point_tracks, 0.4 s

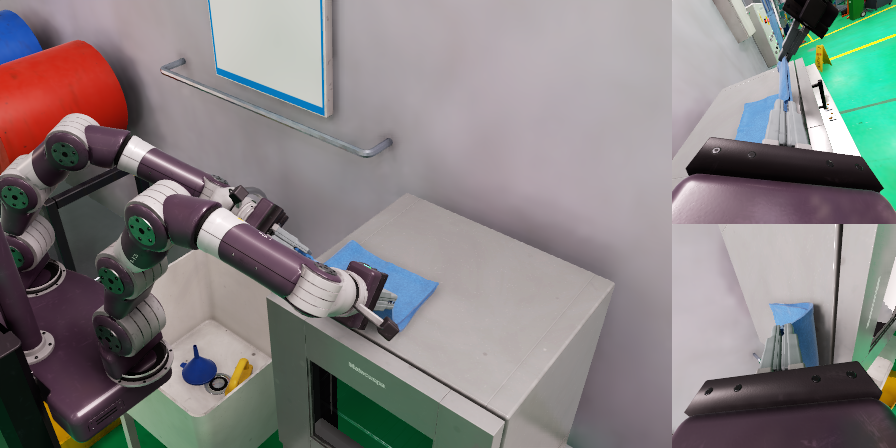R 83 125 1153, 51 15 85, -40 92 7, 4. L -62 54 1260, 80 50 -34, -57 80 -18, 5. Camera 2308, -1 -81 -59
0: (349.4, 293.4, 1.051)
1: (387.4, 291.4, 1.152)
2: (381.6, 304.5, 1.154)
10: (251.1, 220.1, 1.301)
11: (296.9, 258.1, 1.258)
12: (304.8, 247.2, 1.262)

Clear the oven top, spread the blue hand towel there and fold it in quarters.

0: (363.6, 269.2, 1.060)
1: (395.3, 277.9, 1.163)
2: (389.4, 289.6, 1.162)
10: (260.1, 207.5, 1.313)
11: (305.7, 243.2, 1.266)
12: (313.3, 234.6, 1.275)
